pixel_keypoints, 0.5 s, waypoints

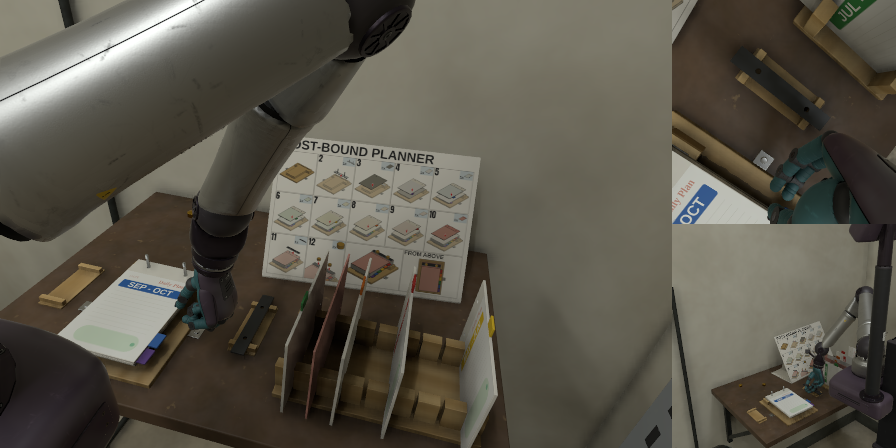R -247 140 705, -80 39 46, 55 77 31, 9, tips 15 36 124, 23 60 125, 6 60 126, -10 42 58, -22 41 52. Base. Camera 592, 7 -84 -53

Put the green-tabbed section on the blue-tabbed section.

R426444360390529396411545385t500498501i501500500m501500499r500497508l501498507 B500500500
